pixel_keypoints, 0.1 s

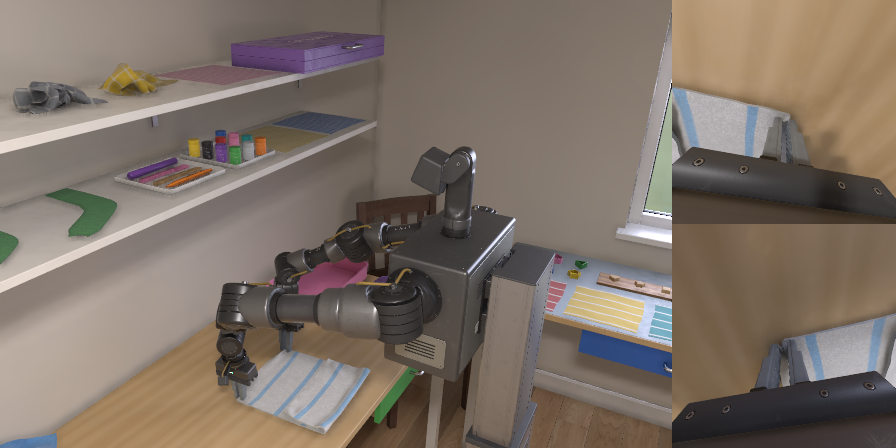R -163 402 1994, -2 97 24, 89 13 -43, 12. L -276 492 1770, 4 86 50, -89 -19 41, 8. Base. Camera 1152, 2 -92 -38

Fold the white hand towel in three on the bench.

R450633500447683499454685501 L399707501399751501409756499 B500500500
